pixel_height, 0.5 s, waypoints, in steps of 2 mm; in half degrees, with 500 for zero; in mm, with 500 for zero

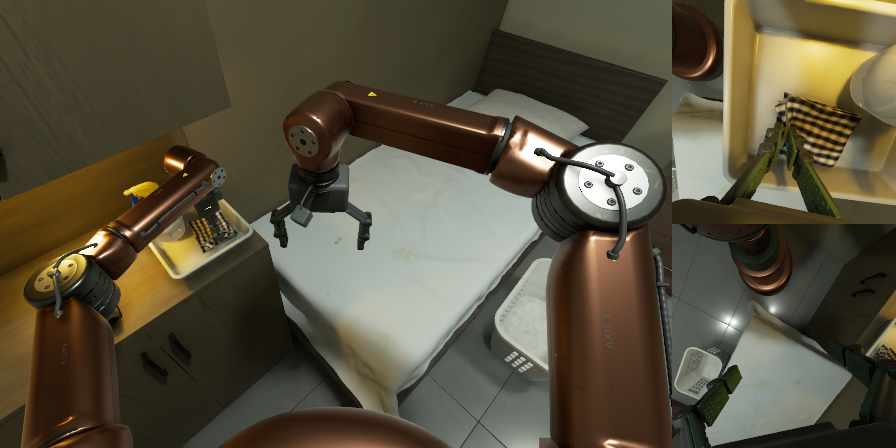R -27 530 407, 0 100 0, -100 0 3, 138. L -354 776 636, 2 100 1, -59 1 81, 9. Camera 1703, 0 75 66, 100 0 0

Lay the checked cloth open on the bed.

R321243587 L216231463501500500495
